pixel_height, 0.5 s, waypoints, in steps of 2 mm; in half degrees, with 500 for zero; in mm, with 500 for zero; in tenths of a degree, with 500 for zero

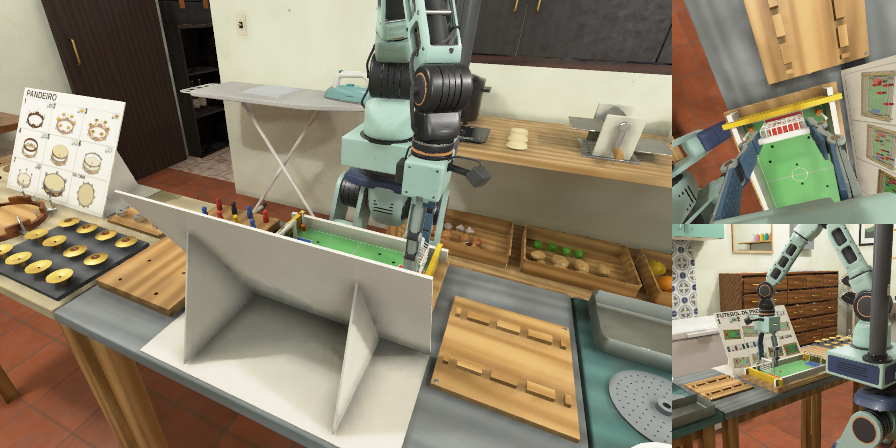R 153 378 558, 0 100 0, -43 0 -90, 76. Base. Camera 1296, 1 50 86, 100 -1 0

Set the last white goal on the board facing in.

R416258449499500500491 B500500500
